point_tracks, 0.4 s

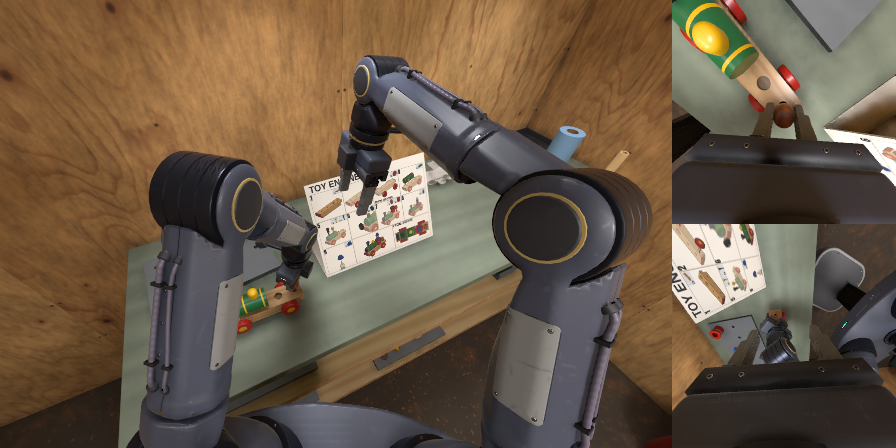R 35 -56 580, -16 73 67, 41 66 -63, 72. L -120 161 783, -16 63 76, 36 -68 64, 28. Base. Camera 769, 0 -69 -72
0: (365.2, 142.4, 0.500)
1: (342.3, 183.2, 0.609)
2: (362.5, 210.0, 0.551)
10: (294.2, 257.5, 0.692)
11: (295.7, 274.0, 0.798)
12: (287.9, 287.9, 0.767)
base: (0.000, 0.000, 0.000)

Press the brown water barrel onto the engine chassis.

0: (365.3, 142.4, 0.500)
1: (342.4, 183.2, 0.608)
2: (362.6, 210.1, 0.550)
10: (294.0, 257.7, 0.694)
11: (293.4, 278.1, 0.791)
12: (290.1, 283.9, 0.779)
